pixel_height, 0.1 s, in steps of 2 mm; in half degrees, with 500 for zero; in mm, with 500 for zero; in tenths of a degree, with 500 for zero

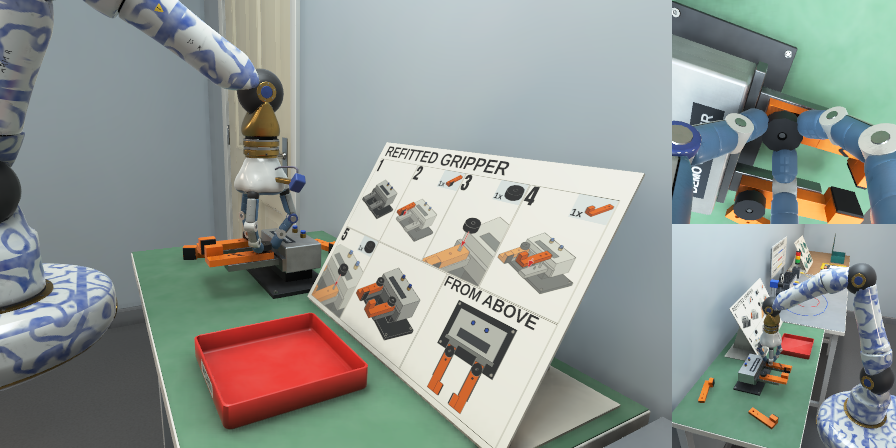R -124 224 747, 0 100 -1, -95 -1 -30, 21, tips 0 -20 146, 16 9 146, -14 9 145. Base. Camera 1165, 1 24 97, 100 -2 0

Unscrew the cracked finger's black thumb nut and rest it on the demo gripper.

R263241470500489500485t500509496i491490494m509493494
